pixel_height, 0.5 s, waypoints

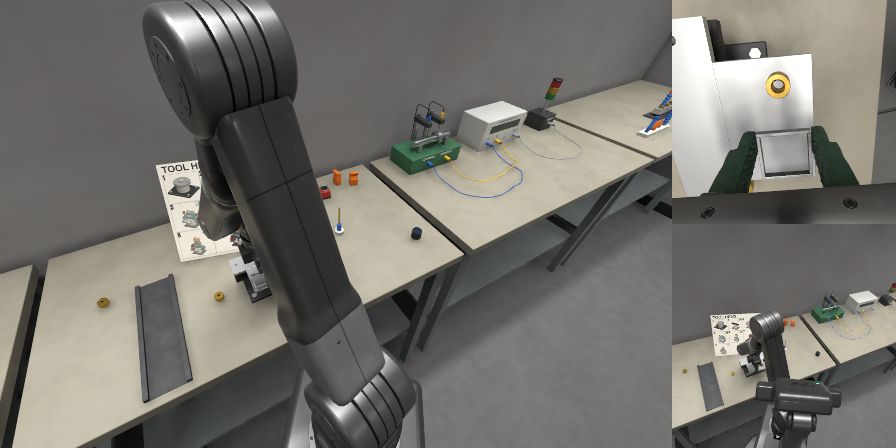R -176 616 475, 0 100 0, 48 0 -88, 46. Base. Camera 736, 0 68 73, 100 0 0

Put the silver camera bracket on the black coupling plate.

R267272120501500500490 B500500500
